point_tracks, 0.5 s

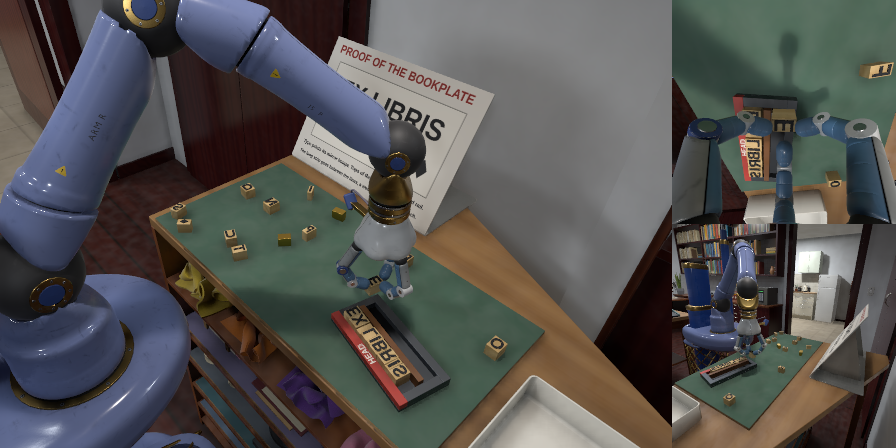R 68 100 795, -4 78 62, 100 -1 8, 22, tips 0 -23 133, 19 11 133, -11 7 128. Base. Camera 642, 4 -78 -62
0: (385.3, 227.6, 0.721)
1: (364.5, 285.9, 0.794)
2: (390.7, 285.3, 0.797)
3: (0.000, -0.023, 0.133)
4: (0.019, 0.011, 0.133)
5: (-0.011, 0.007, 0.128)
base: (0.000, 0.000, 0.000)

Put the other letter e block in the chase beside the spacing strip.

0: (391.0, 238.4, 0.715)
1: (374.7, 296.6, 0.788)
2: (391.3, 295.8, 0.791)
3: (0.000, -0.017, 0.129)
4: (0.013, 0.002, 0.128)
5: (-0.012, 0.007, 0.128)
